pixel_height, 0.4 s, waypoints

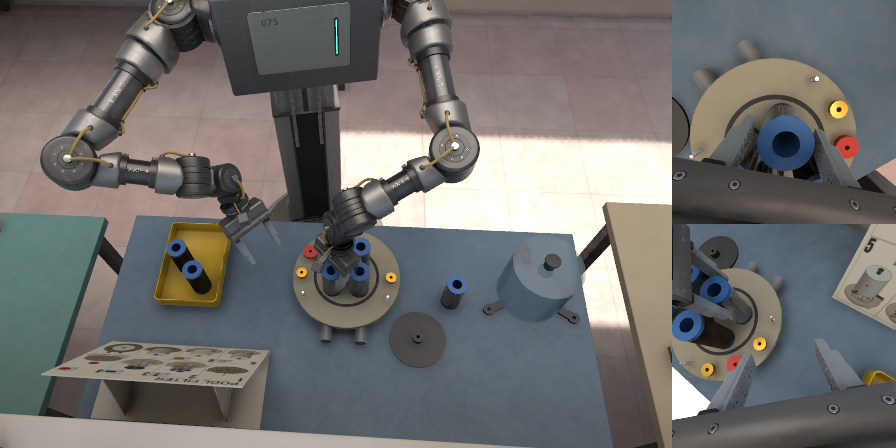R -203 1120 582, 39 82 -43, -75 0 -67, 68. L -37 1183 543, -16 98 -14, -67 0 74, 65. Base. Camera 1319, -2 86 50, 100 2 0

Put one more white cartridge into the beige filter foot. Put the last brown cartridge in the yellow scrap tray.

R273247199500500501500 L330268165500500500509 B500500500
